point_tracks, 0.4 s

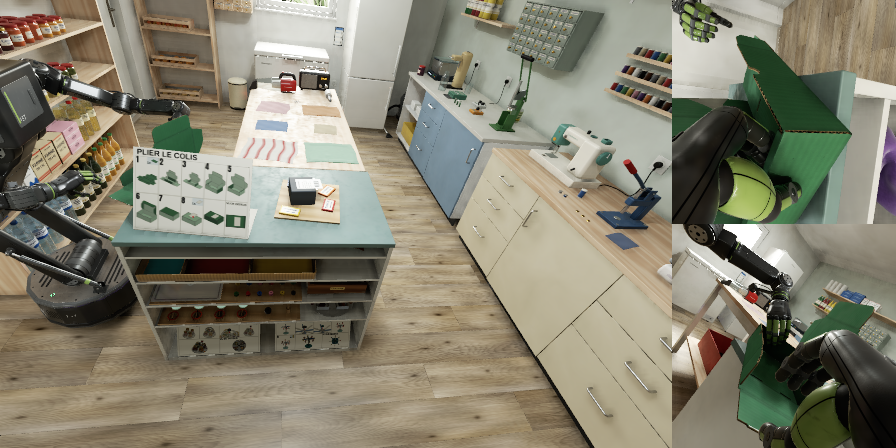R -945 -140 1196, 14 23 96, 36 -92 16, 42, tips 15 18 125, 21 75 126, 4 75 125, -12 76 122, -28 77 109. L -750 -335 1521, 35 86 37, 50 -50 71, 4, tips 15 -35 124, 21 -55 125, 4 -54 125, -12 -52 121, -27 -52 110. Base. Camera 1701, 12 -77 -63
0: (57.7, 174.8, 1.080)
1: (85.0, 193.8, 1.191)
2: (92.9, 179.4, 1.201)
3: (0.015, 0.018, 0.125)
4: (0.021, 0.075, 0.126)
5: (0.004, 0.075, 0.125)
6: (-0.012, 0.076, 0.122)
7: (-0.028, 0.077, 0.109)
10: (168.2, 130.6, 1.477)
11: (183.7, 153.6, 1.530)
12: (179.5, 155.3, 1.513)
13: (0.015, -0.035, 0.124)
14: (0.021, -0.055, 0.125)
15: (0.004, -0.054, 0.125)
16: (-0.012, -0.052, 0.121)
17: (-0.027, -0.052, 0.110)
base: (0.000, 0.000, 0.000)

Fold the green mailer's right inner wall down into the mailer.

0: (59.0, 173.5, 1.089)
1: (85.6, 193.0, 1.198)
2: (93.5, 178.9, 1.210)
3: (0.015, 0.019, 0.124)
4: (0.021, 0.075, 0.125)
7: (-0.028, 0.078, 0.109)
10: (168.2, 130.6, 1.478)
11: (183.3, 153.7, 1.529)
12: (179.8, 155.2, 1.515)
13: (0.012, -0.055, 0.117)
14: (0.020, -0.042, 0.119)
15: (0.004, -0.049, 0.123)
16: (-0.012, -0.048, 0.120)
